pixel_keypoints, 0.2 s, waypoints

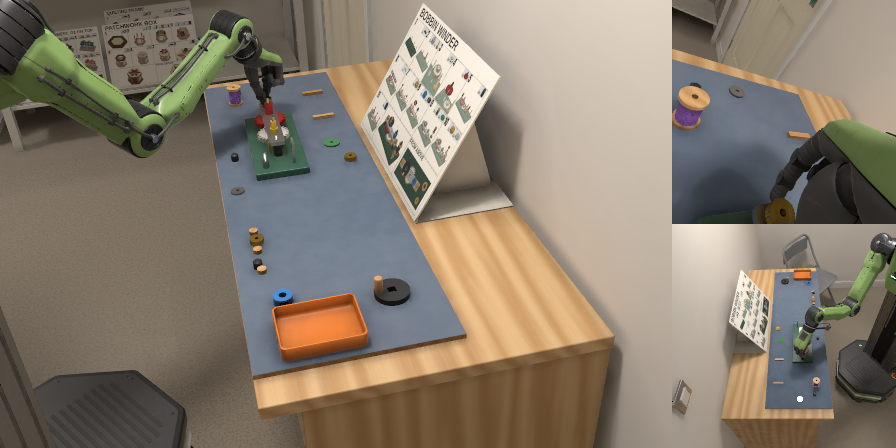R -160 -284 1716, 9 83 55, 45 -52 73, 5, tips 8 33 125, 23 62 125, 6 45 72, -10 42 63. Base. Camera 780, -6 -83 -55

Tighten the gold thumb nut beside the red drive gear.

R421234500427313501430308499t510508497i494494497m500500500r500500500 B500500500
